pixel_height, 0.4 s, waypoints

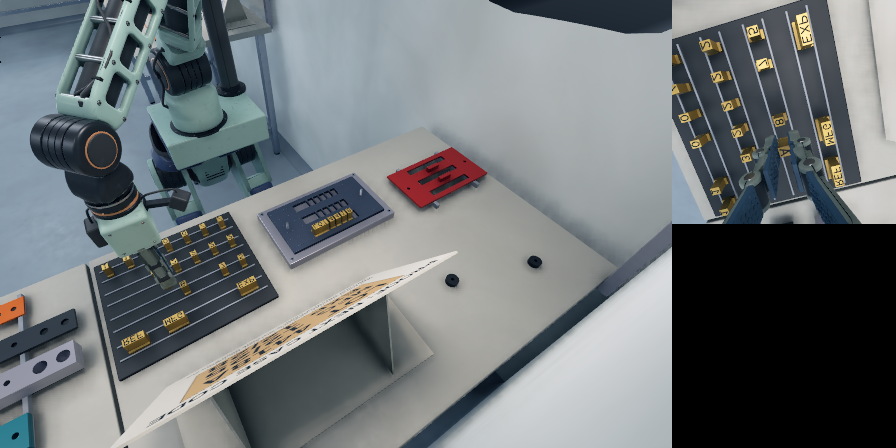R -306 536 339, 0 100 -1, 54 0 -84, 13. Base. Camera 618, 1 76 65, 100 -1 0

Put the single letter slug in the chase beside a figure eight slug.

R213249090500500500496
